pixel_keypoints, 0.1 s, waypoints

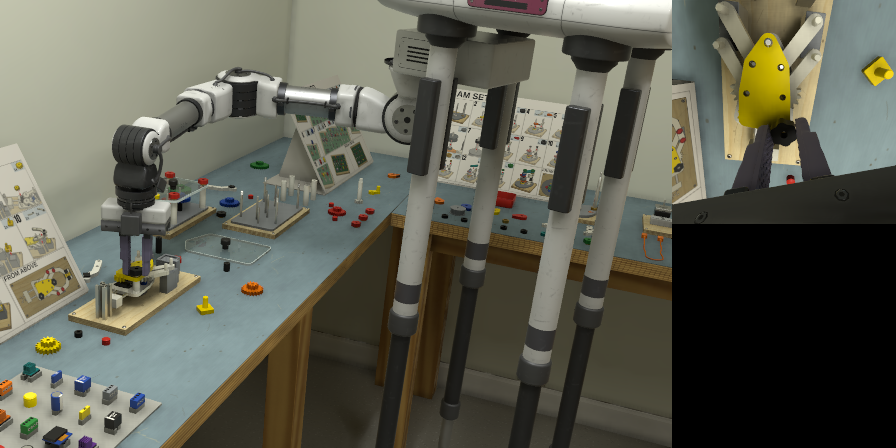R -356 77 1404, -8 94 34, 100 8 2, 23. Base. Camera 661, 9 -94 -34

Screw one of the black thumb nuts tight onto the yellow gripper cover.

R301468500287562500315564500 B499500500
